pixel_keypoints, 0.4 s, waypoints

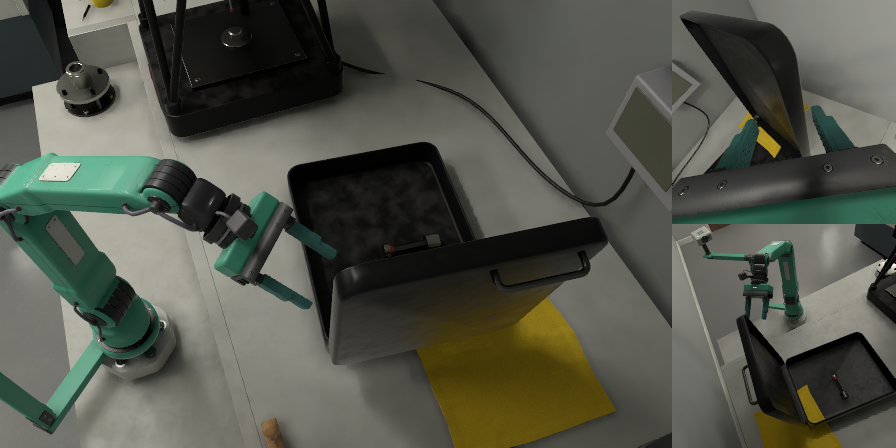R -29 70 818, 80 53 28, -42 83 -37, 67. Camera 2072, -1 -55 -83

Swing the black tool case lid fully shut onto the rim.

R402510490492541489463625488
